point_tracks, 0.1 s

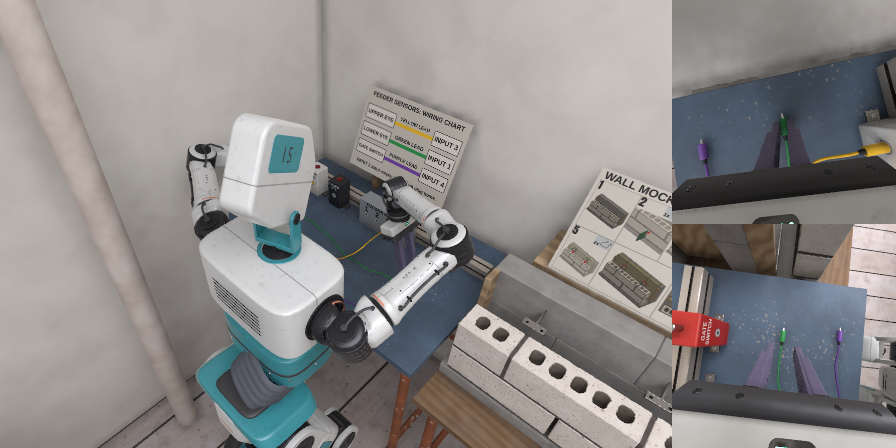R 218 123 1406, 20 86 47, -71 46 -53, 35. L -229 -104 1797, -20 58 79, 74 -44 51, 13. Base. Camera 1130, 0 -75 -66
0: (401.0, 229.8, 1.349)
1: (411.7, 258.8, 1.420)
2: (400.5, 267.7, 1.391)
10: (279.9, 176.4, 1.702)
11: (280.1, 194.8, 1.805)
12: (273.2, 198.3, 1.788)
base: (0.000, 0.000, 0.000)

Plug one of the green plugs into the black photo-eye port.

0: (401.0, 229.9, 1.349)
1: (411.7, 258.7, 1.420)
2: (400.5, 267.7, 1.391)
10: (278.0, 173.8, 1.678)
11: (277.9, 193.1, 1.779)
12: (273.3, 195.0, 1.770)
